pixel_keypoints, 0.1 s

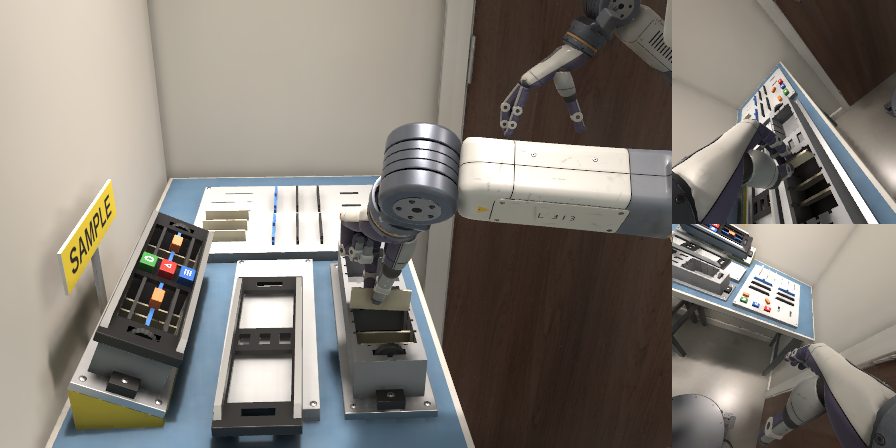R 357 -165 1110, 9 96 26, -97 2 24, 96, tips 15 -12 123, 21 106 124, 4 106 125, -13 107 122, -28 104 102. L 50 76 758, -16 87 47, 8 48 -87, 0, tips 14 -40 124, 23 -53 126, 6 -54 125, -10 -43 56, -22 -42 51. Base. Camera 470, 1 -90 -44

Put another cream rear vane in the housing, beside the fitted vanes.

R705249500 L564464502544608499541590504t501487495i499508497m500505498r500500500l500500500 B500500500
